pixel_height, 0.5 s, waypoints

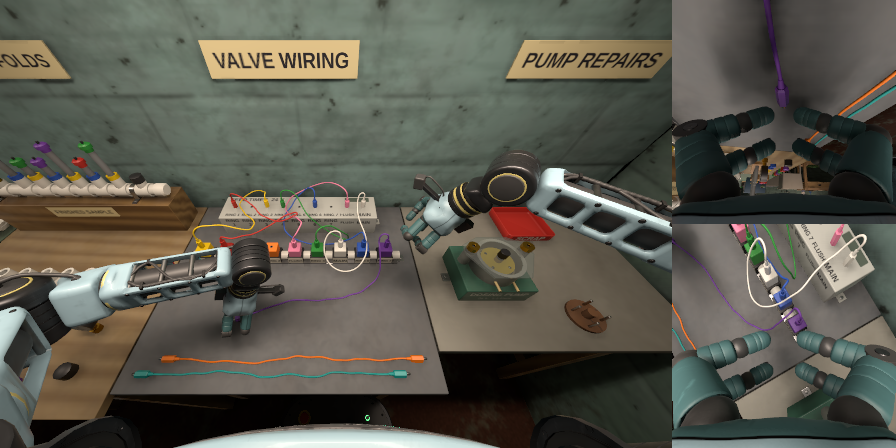R 166 399 328, -43 87 25, 50 0 87, 22, tips 19 -19 109, 19 19 109, -19 19 109, -19 -19 109. L -247 552 192, -42 90 -11, 26 0 -97, 16, tips 19 16 109, 19 -16 109, -19 -16 109, -19 16 109. Base. Head 0 49. Camera 590, 0 75 66, 100 0 0

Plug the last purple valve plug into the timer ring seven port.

R407230192500500500501t500499500i500500500m500501500r500500500 L240318000500492500501t500501500i500500500m500500500r500500500 B500500500
